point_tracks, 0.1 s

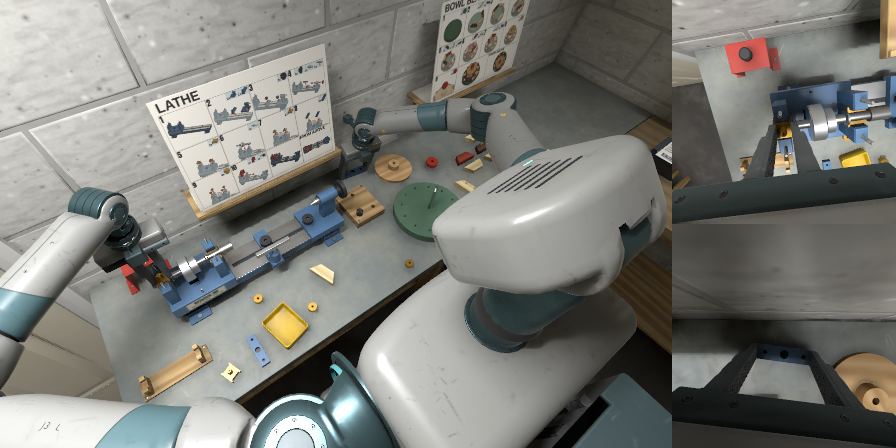R 63 -189 1251, -11 41 91, 89 -36 27, 85. L -419 122 825, -1 57 82, 83 -46 33, 22. Base. Camera 926, 1 -58 -82
0: (358.2, 150.5, 1.143)
1: (339.5, 175.2, 1.237)
2: (365.2, 165.8, 1.266)
10: (135.0, 248.6, 0.726)
11: (167.1, 270.0, 0.832)
12: (149.6, 278.9, 0.818)
base: (0.000, 0.000, 0.000)

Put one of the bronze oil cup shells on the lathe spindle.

0: (358.2, 150.5, 1.142)
1: (340.7, 174.7, 1.238)
2: (363.9, 166.2, 1.264)
10: (133.5, 247.6, 0.721)
11: (166.1, 269.2, 0.826)
12: (148.4, 278.2, 0.812)
